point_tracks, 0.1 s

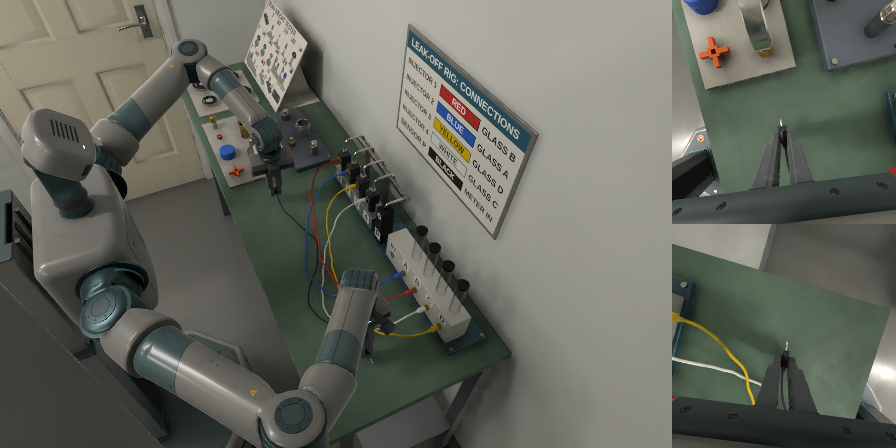R 72 314 1163, 9 71 70, -84 43 -33, 12. L -195 -108 1509, -2 56 83, 95 -26 19, 12. Base. Camera 1129, -1 -65 -76
0: (361.5, 321.9, 1.079)
1: (369.1, 345.7, 1.168)
2: (358.5, 352.4, 1.158)
10: (270.9, 165.2, 1.410)
11: (279.4, 188.4, 1.513)
12: (269.7, 190.8, 1.506)
base: (0.000, 0.000, 0.000)

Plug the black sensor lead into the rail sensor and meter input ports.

0: (361.8, 305.3, 1.090)
1: (367.4, 327.9, 1.183)
2: (361.9, 333.1, 1.175)
10: (278.9, 163.8, 1.367)
11: (287.9, 189.3, 1.466)
12: (281.4, 190.2, 1.465)
